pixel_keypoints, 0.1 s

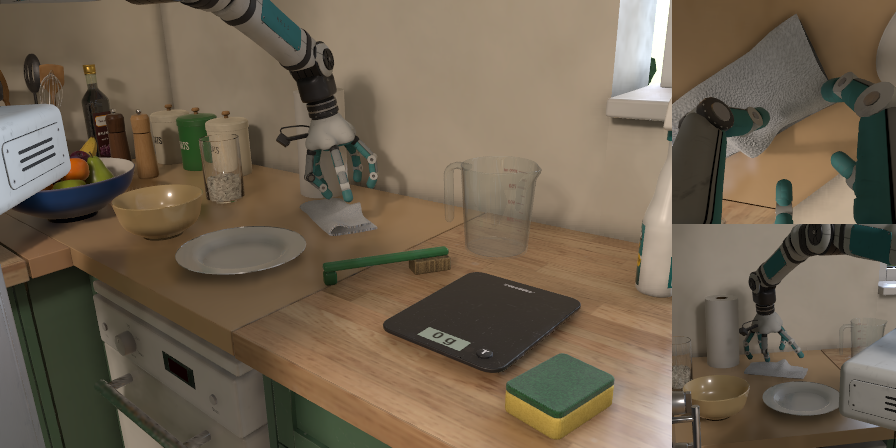R 15 -76 1249, 25 90 35, 89 -36 29, 82, tips 0 -35 147, 61 -20 147, 34 46 146, -32 45 147, -111 -36 130. Camera 390, -5 -94 -32

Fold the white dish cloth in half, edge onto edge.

R498358495487457489531430502t500500500i500500500m500500500r500500500l500500500
